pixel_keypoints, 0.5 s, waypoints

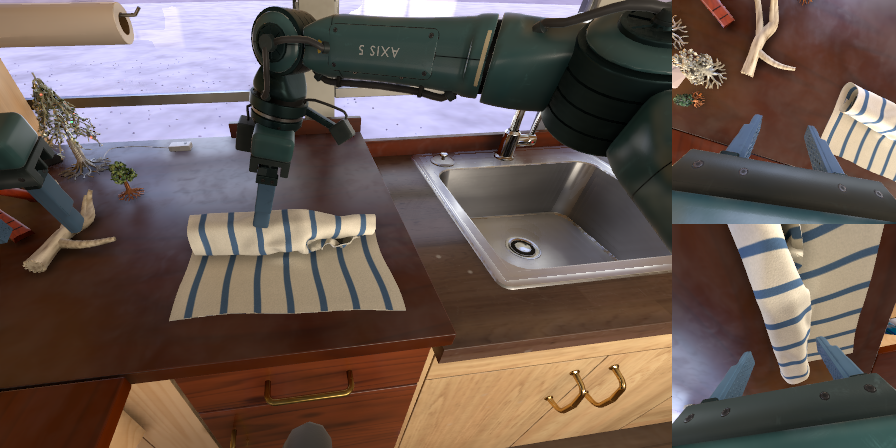R -106 -37 458, -26 77 59, 10 63 -77, 86. L -329 1 338, -7 61 79, 97 -16 20, 60. Base. Camera 1327, 0 -78 -63

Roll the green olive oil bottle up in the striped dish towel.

R442375534432465496429504567 B500500500
